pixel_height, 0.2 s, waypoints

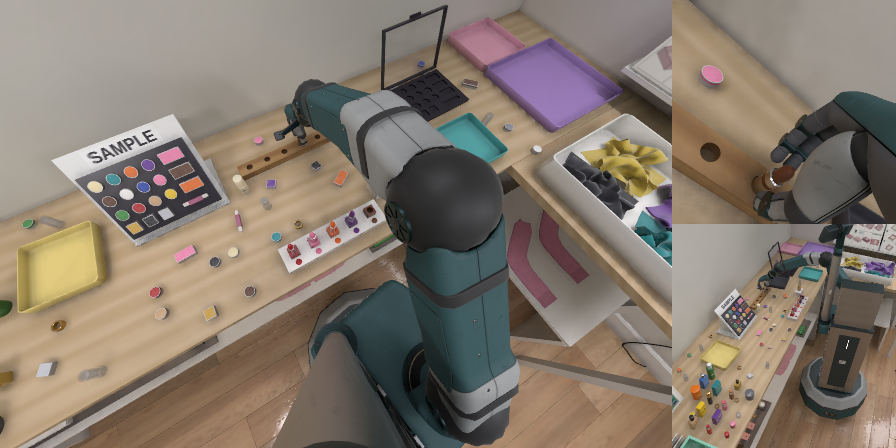R -107 553 488, 0 100 0, -43 0 90, 30, tips 15 24 124, 21 69 125, 4 70 125. Base. Head 52 69. Camera 605, 0 93 36, 100 0 0

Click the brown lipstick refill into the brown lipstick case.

R299137052500500500500t500500500i500500501m500500500
